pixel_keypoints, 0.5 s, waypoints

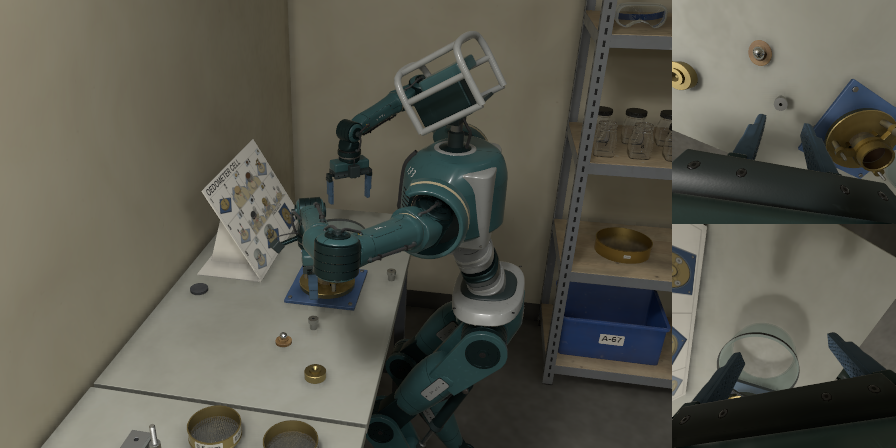R 41 -84 2071, 1 90 44, 92 -18 35, 110. L -56 156 1653, 2 90 45, -8 -44 89, 47. Base. Camera 989, -1 -89 -45

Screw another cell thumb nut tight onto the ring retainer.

R512403500 L476556509469611504485627512 B500500500
